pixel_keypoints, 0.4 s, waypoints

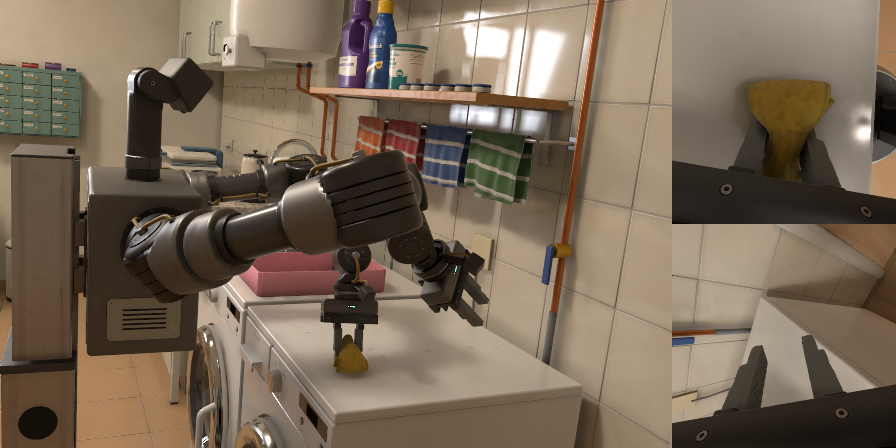R 243 146 1127, 63 63 46, -33 75 -57, 35. L 23 274 1328, -4 99 -13, -98 -6 -16, 28. Base. Camera 1375, 8 -98 -18

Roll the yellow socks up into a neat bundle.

R601563500 L514588503502676503522676503 B500500500
